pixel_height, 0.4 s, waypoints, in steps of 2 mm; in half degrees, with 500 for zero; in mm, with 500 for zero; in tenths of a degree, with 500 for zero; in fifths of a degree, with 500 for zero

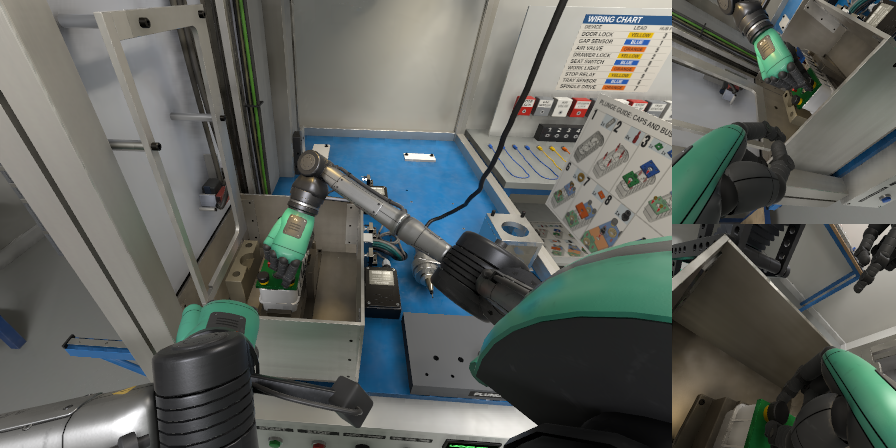R -86 459 437, -22 97 5, -24 0 -97, 8, tips 16 30 124, 16 63 125, 7 44 63, -10 42 56, -22 42 51. L -128 365 198, -35 93 7, 4 9 -100, 0, tips 33 -78 95, 29 -110 121, 5 -40 64, -10 -37 59, -22 -38 54. Base. Head -36 36. Camera 1437, 1 60 80, 100 -2 0

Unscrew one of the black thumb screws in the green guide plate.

R288276489503570505504t500497500i499503500m500500500r500500500l501500500 L224366536500500500500t500500500i501501500m500500500r500500501l500500500 B500500500
